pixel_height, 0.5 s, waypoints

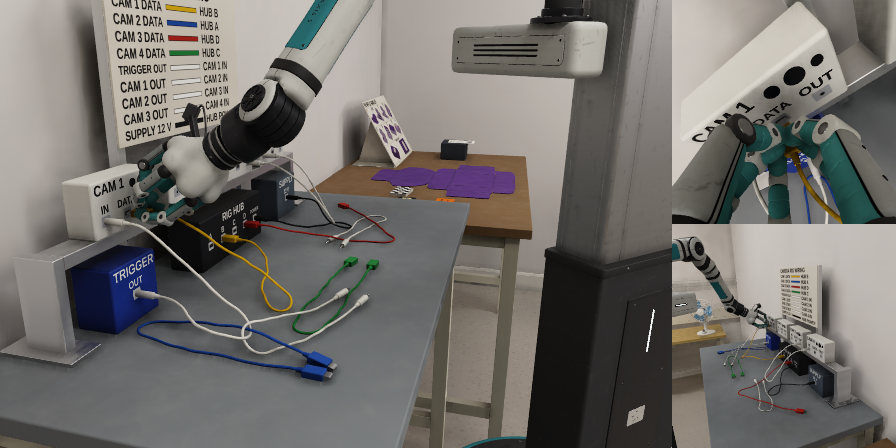R -286 220 840, -80 55 24, 53 83 -16, 12, tips 0 -8 143, 8 -2 142, 14 9 145, -15 9 145, -7 -1 142. Base. Camera 401, 0 29 96, 100 0 0

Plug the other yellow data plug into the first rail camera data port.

R143202181500500500488t500509494i487503491m484489489r517488488l514503491
